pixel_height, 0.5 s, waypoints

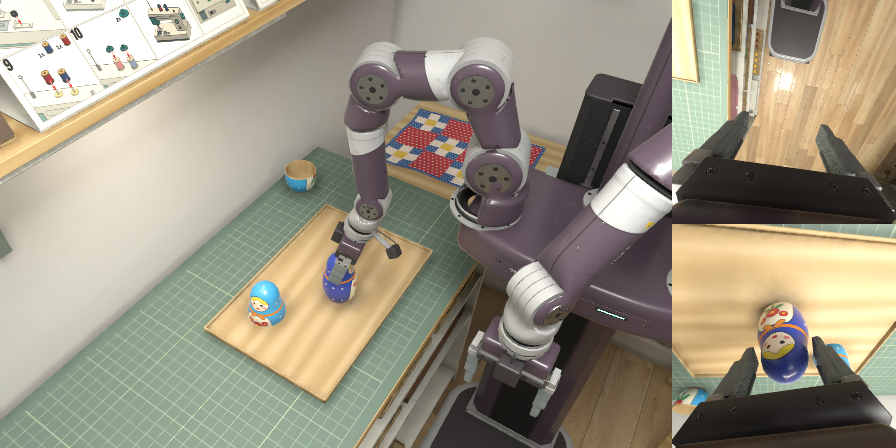R 15 962 863, -27 96 9, -32 0 -95, 76. L 256 772 446, 0 100 0, 84 0 -55, 94. Base. Camera 1071, 0 69 72, 100 0 0

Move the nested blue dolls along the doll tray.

R340264110500500500451 L503386299 B500501500
